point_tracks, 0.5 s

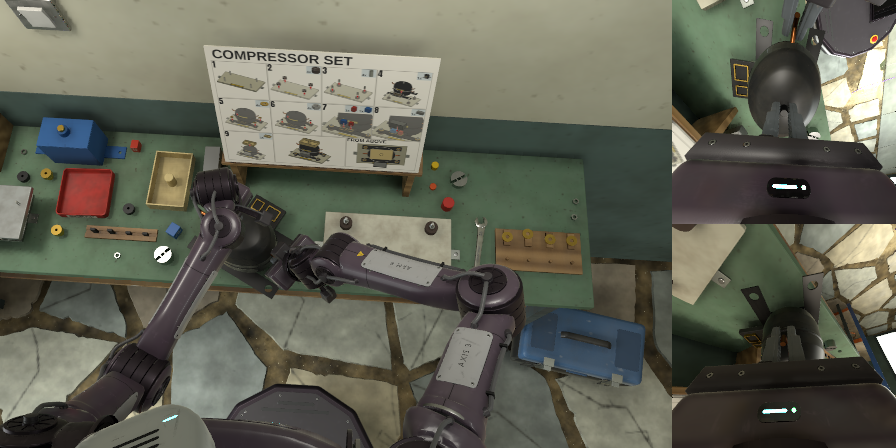R -124 75 1282, -39 -2 92, -62 74 -25, 9. L -212 5 1246, 0 33 94, -47 83 -29, 12. Base. Camera 1339, 0 -32 -95
0: (296.1, 261.9, 1.171)
1: (282.4, 252.4, 1.286)
2: (273.7, 262.7, 1.278)
10: (224.2, 205.1, 1.133)
11: (230.5, 231.8, 1.241)
12: (238.2, 219.3, 1.251)
base: (0.000, 0.000, 0.000)

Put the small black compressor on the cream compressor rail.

0: (279.6, 278.9, 1.161)
1: (271.8, 265.1, 1.277)
2: (262.8, 271.9, 1.272)
10: (226.1, 202.9, 1.127)
11: (232.5, 226.6, 1.239)
12: (239.2, 219.9, 1.243)
